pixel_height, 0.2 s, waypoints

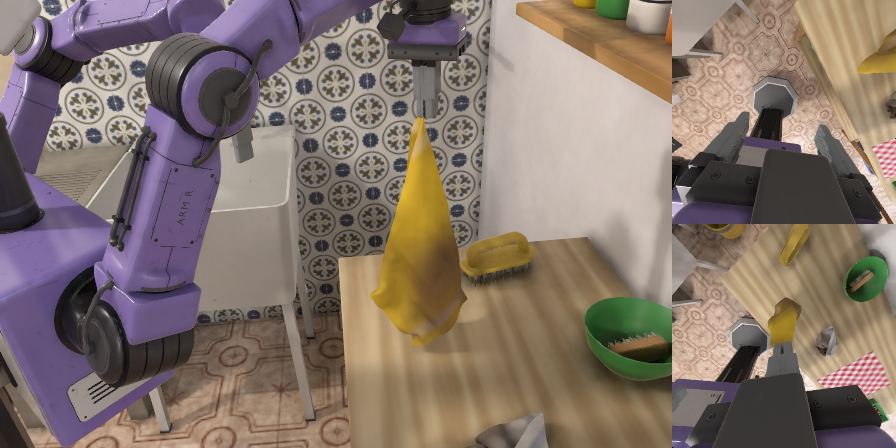R 109 266 760, 2 100 3, 90 0 -43, 2. L -206 326 822, 0 100 0, 73 0 -68, 94. Camera 684, -4 51 86, 100 8 0

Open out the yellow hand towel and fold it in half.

R426106416500486500503 L223145357
